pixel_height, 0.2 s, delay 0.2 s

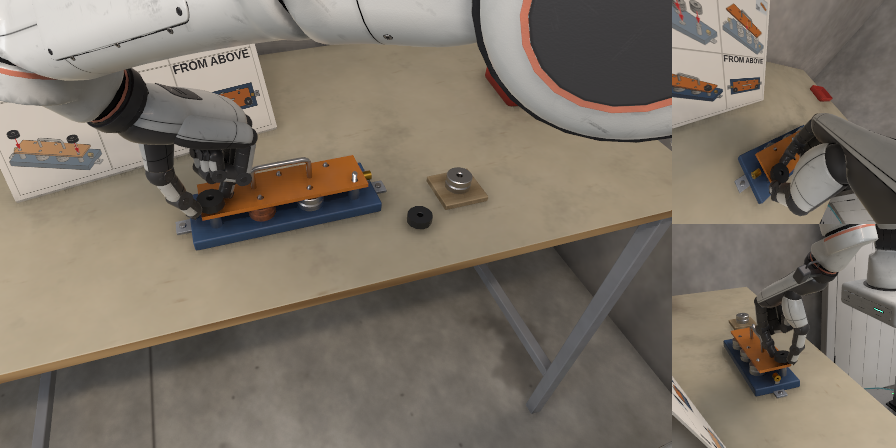R -167 435 474, 0 100 -1, 69 1 72, 15, tips 22 40 176, 21 91 178, 10 62 90, -14 59 80, -31 59 73. Camera 507, 0 72 70, 100 0 0

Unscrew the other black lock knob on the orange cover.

R209194073500472500486t500508498i501489497m500502498r500503499l501500500
